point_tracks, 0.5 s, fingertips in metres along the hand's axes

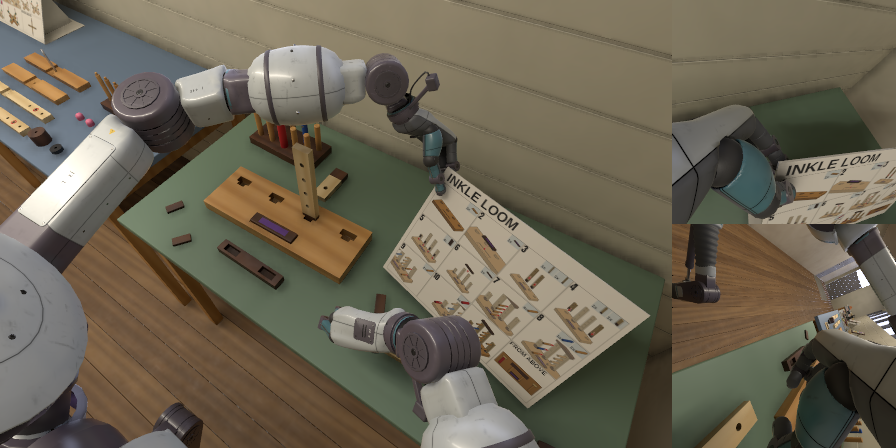R 47 195 746, 12 12 99, -98 -16 13, 25, tips 24 26 134, 25 90 135, 9 55 92. L 227 -81 807, 17 98 8, -71 18 -68, 0, tips 22 -47 152, 30 -66 154, 5 -65 154. Base. Camera 1637, -3 -59 -81
0: (355.1, 333.1, 0.627)
1: (370.5, 324.9, 0.743)
2: (347.7, 320.5, 0.749)
3 thumb: (0.024, 0.026, 0.134)
4 index: (0.025, 0.090, 0.135)
5 middle: (0.009, 0.055, 0.092)
10: (434.0, 128.3, 0.797)
11: (439.7, 185.5, 0.800)
12: (444.7, 184.5, 0.814)
13 thumb: (0.022, -0.047, 0.152)
14 index: (0.030, -0.066, 0.154)
15 middle: (0.005, -0.065, 0.154)
base: (0.000, 0.000, 0.000)

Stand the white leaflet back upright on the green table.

0: (355.0, 333.5, 0.627)
1: (370.3, 325.2, 0.743)
2: (347.4, 320.7, 0.749)
3 thumb: (0.024, 0.027, 0.134)
4 index: (0.024, 0.090, 0.135)
5 middle: (0.009, 0.054, 0.092)
10: (439.3, 127.4, 0.815)
11: (444.4, 183.3, 0.813)
12: (448.8, 182.8, 0.828)
13 thumb: (0.023, -0.058, 0.149)
14 index: (0.029, -0.059, 0.151)
15 middle: (0.006, -0.060, 0.152)
